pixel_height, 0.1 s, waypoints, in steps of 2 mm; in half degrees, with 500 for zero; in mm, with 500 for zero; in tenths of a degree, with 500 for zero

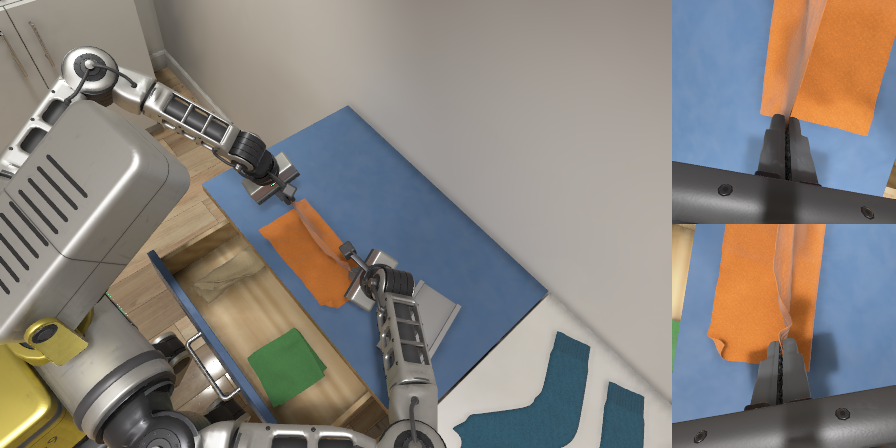R 142 895 425, -17 85 50, 48 -37 79, 2. L -12 895 611, 40 91 12, -76 40 -51, 2. Base. Camera 1789, 9 85 52, 99 -11 0

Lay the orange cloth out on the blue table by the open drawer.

R344279435494483478501 L281207435506502497503 B500500500
